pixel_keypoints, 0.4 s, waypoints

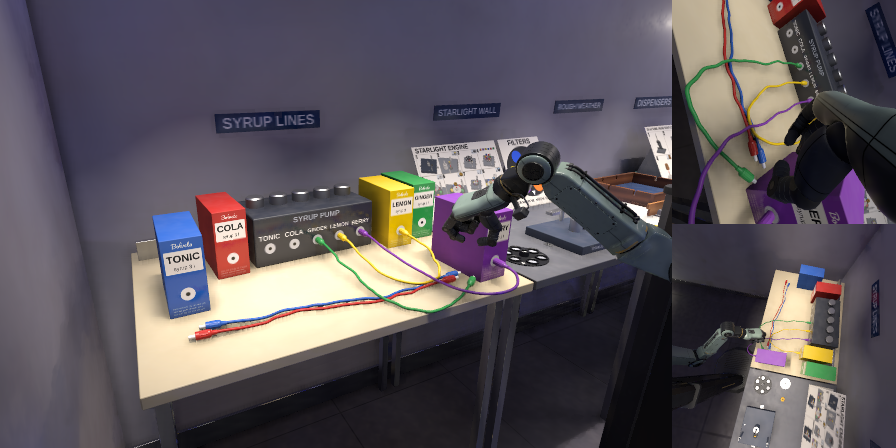R 332 47 1019, 19 77 61, -87 -16 47, 13, tips 22 33 129, 23 80 130, 8 52 90, -13 48 80. Base. Camera 1364, -1 -94 -33

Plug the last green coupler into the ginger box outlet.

R631510523639567520623561523t500500500i500500500m500500500r500500500
